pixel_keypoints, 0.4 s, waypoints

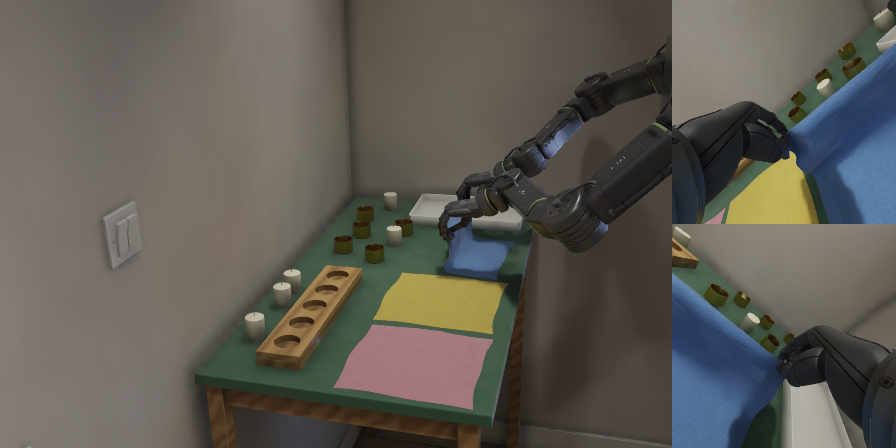R 343 -45 1958, -27 85 46, -88 -41 24, 0, tips 14 44 101, 19 53 105, 4 50 104, -11 49 102, -23 50 92. L 270 25 1784, -28 85 45, 88 41 -23, 0, tips 18 -49 97, 17 -58 105, 4 -33 102, -11 -43 102, -23 -45 92. Base. Camera 749, -5 -94 -35

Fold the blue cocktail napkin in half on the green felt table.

R656430500639490502632485502t502519488i498486494m500494498l500500500 L640469501623536502613528502t499490494i500513496m500504498l500500500 B500500500
